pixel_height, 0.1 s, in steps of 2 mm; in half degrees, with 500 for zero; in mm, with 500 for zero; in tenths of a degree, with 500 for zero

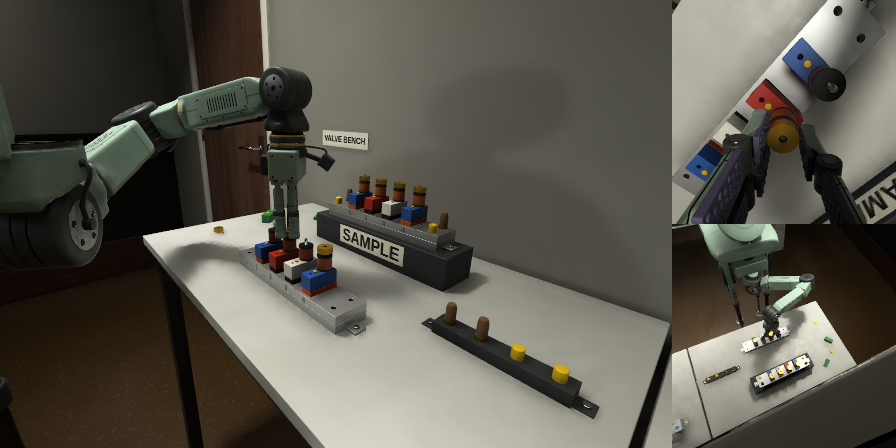R -87 208 610, -1 100 0, 11 0 99, 24. Base. Camera 1175, 0 32 95, 100 -1 0

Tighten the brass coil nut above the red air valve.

R289225484499560499489 B500500500
